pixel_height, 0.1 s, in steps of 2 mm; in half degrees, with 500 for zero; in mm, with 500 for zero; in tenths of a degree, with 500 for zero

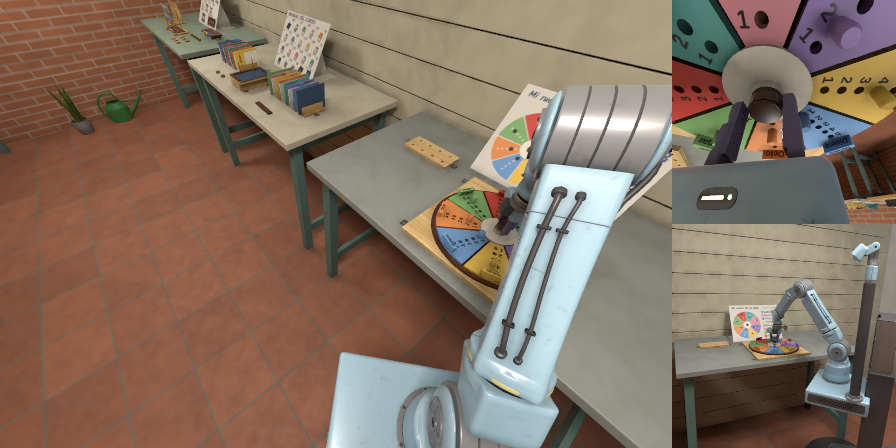R 456 534 439, 0 100 0, -28 0 -96, 40. Base. Camera 1449, 0 76 65, 100 0 0

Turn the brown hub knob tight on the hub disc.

R505228458500489500500 B500500500
